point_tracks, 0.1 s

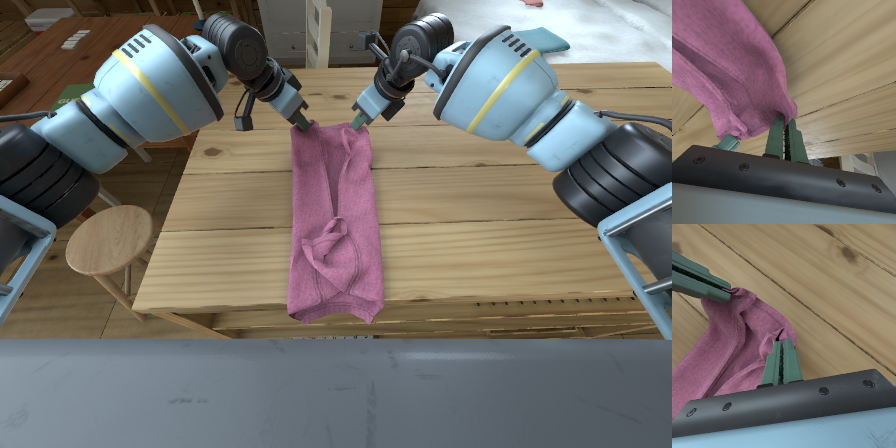R 49 -228 569, -38 19 90, 59 -70 40, 3. L -76 -228 570, 36 18 92, -66 -65 38, 4. Base. Head 0 58. Camera 1264, 0 -53 -85
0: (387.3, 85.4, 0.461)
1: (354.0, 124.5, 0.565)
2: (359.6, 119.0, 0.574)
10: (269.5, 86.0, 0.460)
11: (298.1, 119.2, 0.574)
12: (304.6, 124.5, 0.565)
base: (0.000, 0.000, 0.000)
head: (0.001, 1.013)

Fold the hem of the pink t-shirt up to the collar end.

0: (394.0, 77.4, 0.430)
1: (357.3, 121.4, 0.532)
2: (361.9, 115.9, 0.541)
10: (263.8, 78.2, 0.427)
11: (296.4, 116.1, 0.540)
12: (301.9, 121.4, 0.532)
